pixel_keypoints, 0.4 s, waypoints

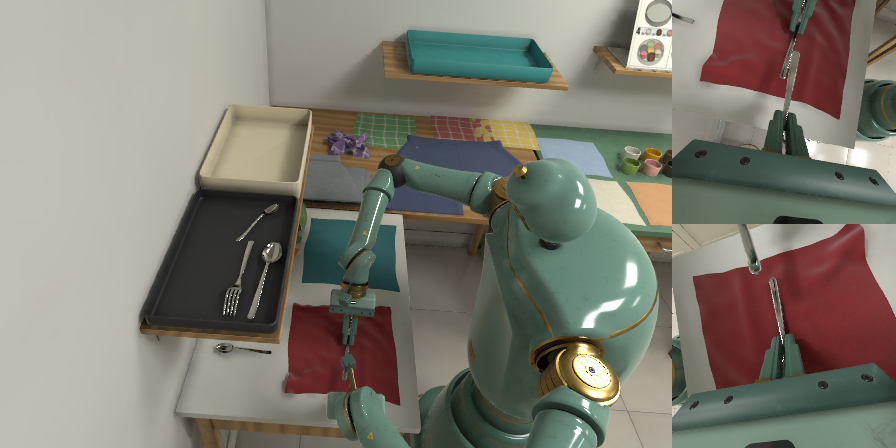R 31 291 1170, -10 98 19, -99 -11 3, 6. L 34 382 999, -4 26 96, 100 5 3, 6. Base. Camera 1028, 5 -73 -68

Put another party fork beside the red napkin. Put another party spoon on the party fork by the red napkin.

R516603500518670500504668500 L519771500519762500510761500 B500500500
